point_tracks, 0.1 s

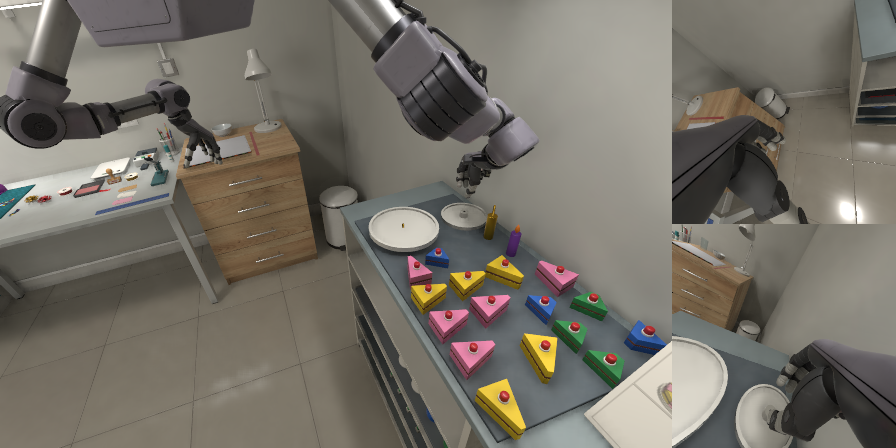R 354 -98 872, 1 74 68, -2 -68 74, 32, tips 15 23 124, 23 70 125, 5 70 125, -11 40 66, -27 38 60. L -429 -200 1030, -9 94 34, -52 24 -82, 96, tips 15 12 123, 26 -105 124, 5 -106 125, -16 -106 122, -40 -102 103. Base. Camera 604, -11 -81 -58
0: (477.4, 147.7, 0.791)
1: (467.7, 192.8, 0.853)
2: (461.7, 181.5, 0.891)
3: (0.015, 0.023, 0.124)
4: (0.023, 0.070, 0.125)
5: (0.005, 0.070, 0.125)
6: (-0.011, 0.040, 0.066)
7: (-0.027, 0.038, 0.060)
10: (200.2, 122.2, 0.990)
11: (185.9, 162.7, 0.983)
12: (217.0, 159.5, 1.078)
13: (0.015, 0.012, 0.123)
14: (0.026, -0.105, 0.124)
15: (0.005, -0.106, 0.125)
16: (-0.016, -0.106, 0.122)
17: (-0.040, -0.102, 0.103)
base: (0.000, 0.000, 0.000)

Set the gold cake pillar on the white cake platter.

0: (491.8, 149.3, 0.765)
1: (484.6, 196.8, 0.820)
2: (476.2, 186.0, 0.860)
4: (0.023, 0.070, 0.126)
10: (200.2, 122.2, 0.990)
11: (186.0, 162.6, 0.983)
12: (217.0, 159.5, 1.078)
